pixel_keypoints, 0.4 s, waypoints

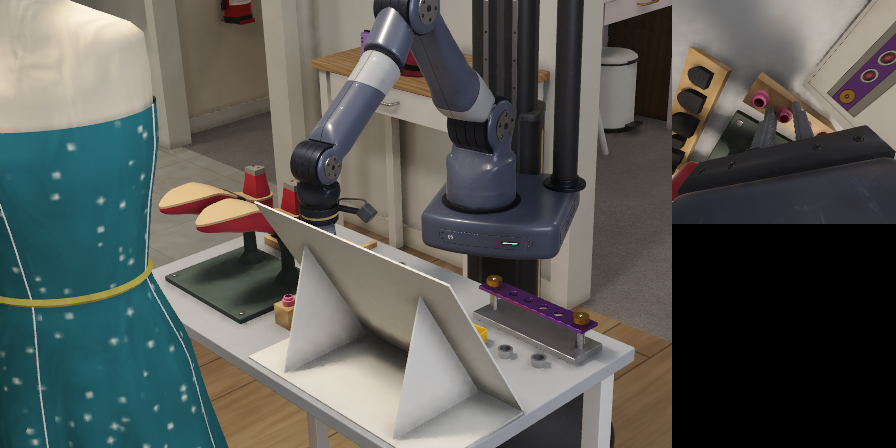R -20 103 1811, 6 92 40, 6 40 -92, 24. Camera 1663, -6 -92 -40

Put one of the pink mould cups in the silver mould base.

R483484497486570495487584499
